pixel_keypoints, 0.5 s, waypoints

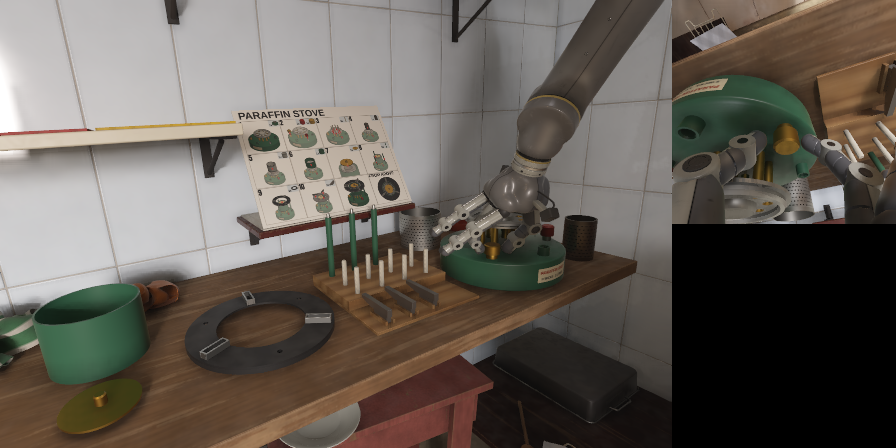R 333 43 778, -9 81 58, -99 0 -15, 41, tips 0 -33 176, 30 124 157, 0 31 178, -30 124 157. Base. Camera 355, -6 -97 -25

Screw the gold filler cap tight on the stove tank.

R678456499664529497650529503t500510500i500500500m500492500r500500500
